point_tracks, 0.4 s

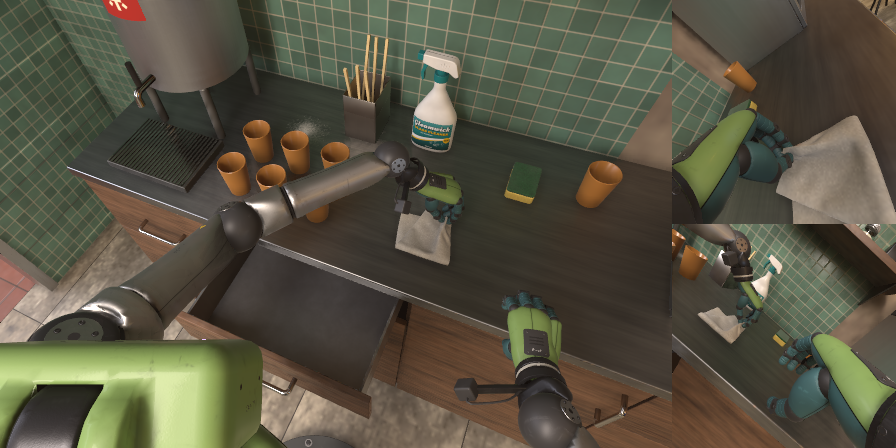R 298 174 764, 15 13 98, 14 -98 11, 49, tips 15 15 125, 22 79 125, 4 79 126, -13 79 122, -28 82 109. L 247 -13 1014, 18 56 81, -98 5 18, 0, tips 16 -43 122, 21 -58 125, 4 -53 123, -13 -52 122, -27 -54 109. Camera 1771, -7 -56 -82
0: (526.8, 331.0, 0.646)
1: (506.0, 344.0, 0.760)
2: (509.6, 303.8, 0.768)
3: (0.015, 0.015, 0.125)
4: (0.022, 0.079, 0.125)
5: (0.004, 0.079, 0.126)
6: (-0.013, 0.079, 0.122)
7: (-0.028, 0.082, 0.109)
10: (443.8, 184.2, 0.917)
11: (438.2, 217.5, 1.016)
12: (447.2, 217.0, 1.012)
13: (0.016, -0.043, 0.122)
14: (0.021, -0.058, 0.125)
15: (0.004, -0.053, 0.123)
16: (-0.013, -0.052, 0.122)
17: (-0.027, -0.054, 0.109)

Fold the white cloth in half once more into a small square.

0: (526.9, 331.1, 0.646)
1: (506.0, 344.0, 0.760)
2: (509.7, 303.8, 0.768)
4: (0.021, 0.078, 0.125)
7: (-0.028, 0.081, 0.109)
10: (443.9, 185.4, 0.921)
11: (435.8, 218.4, 1.021)
12: (444.7, 218.2, 1.018)
13: (0.018, -0.057, 0.116)
14: (0.020, -0.047, 0.121)
15: (0.004, -0.052, 0.123)
